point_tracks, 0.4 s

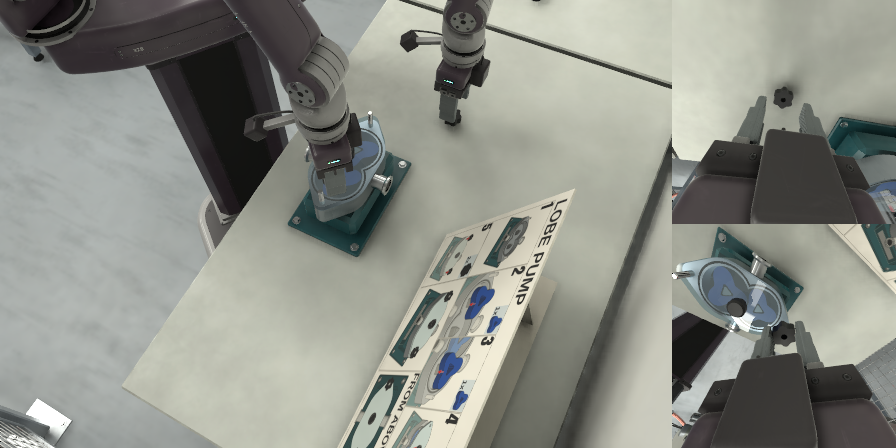R -5 -70 900, 9 47 88, 24 85 -47, 32. L 212 -217 1100, 8 47 88, -47 79 -38, 49. Base. Camera 943, -8 -46 -88
0: (323.0, 125.6, 0.794)
1: (327.3, 160.9, 0.912)
2: (335.8, 189.6, 0.888)
10: (460.4, 54.2, 0.995)
11: (445.6, 115.8, 1.087)
12: (461.0, 88.1, 1.113)
base: (0.000, 0.000, 0.000)

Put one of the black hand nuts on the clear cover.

0: (306.6, 128.9, 0.803)
1: (313.7, 172.1, 0.914)
2: (318.9, 182.5, 0.905)
10: (460.6, 54.3, 0.995)
11: (445.8, 115.9, 1.087)
12: (461.2, 88.2, 1.113)
base: (0.000, 0.000, -0.001)
